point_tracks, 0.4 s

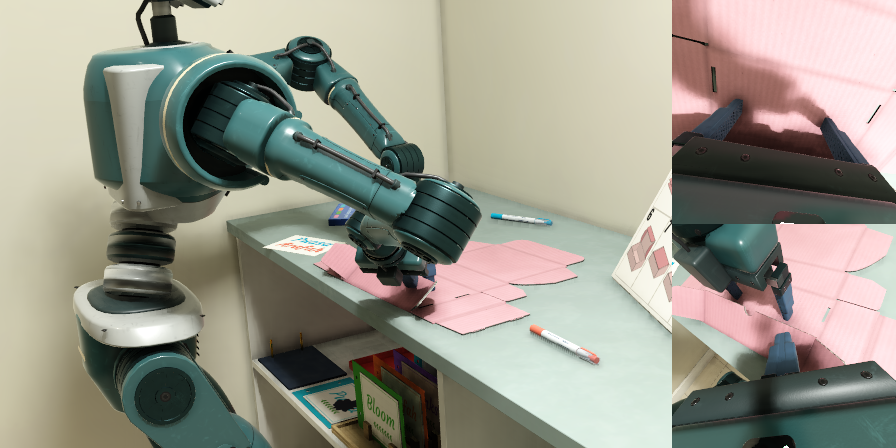R 125 93 1573, 35 45 82, 91 3 -40, 0. L 133 94 1682, 8 96 25, 48 18 -86, 110. Base. Camera 1338, -8 -96 -25
0: (387.8, 248.4, 1.474)
1: (403.9, 278.5, 1.577)
2: (415.2, 279.1, 1.569)
10: (404.6, 211.0, 1.652)
11: (429.5, 284.4, 1.626)
12: (390.0, 267.6, 1.738)
base: (0.000, 0.000, 0.000)

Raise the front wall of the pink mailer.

0: (372.1, 251.0, 1.456)
1: (389.1, 275.4, 1.563)
2: (400.8, 275.9, 1.555)
10: (404.4, 216.4, 1.654)
11: (428.8, 289.9, 1.628)
12: (389.7, 272.7, 1.740)
